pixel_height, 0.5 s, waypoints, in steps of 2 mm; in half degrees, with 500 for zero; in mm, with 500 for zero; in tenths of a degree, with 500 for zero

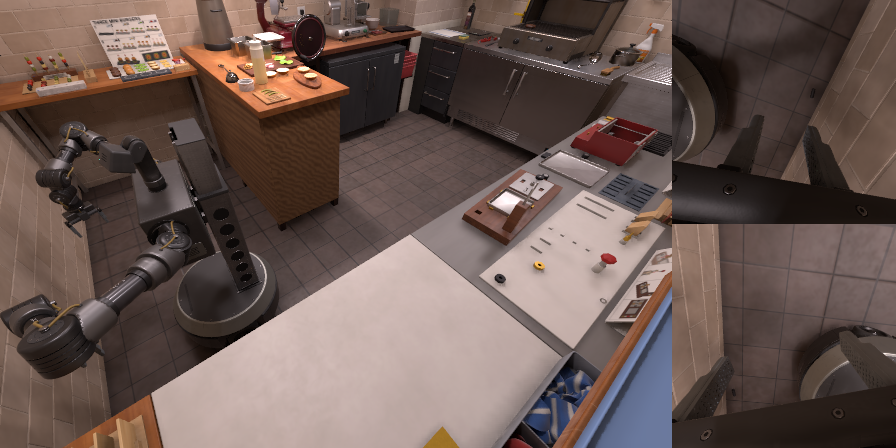R -1169 975 941, 0 100 0, 57 0 82, 110. L -808 979 341, 0 100 0, -72 0 -70, 42. Base. Camera 1580, 0 71 70, 100 0 0

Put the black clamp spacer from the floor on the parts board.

R107243240 L112369239 B500500500
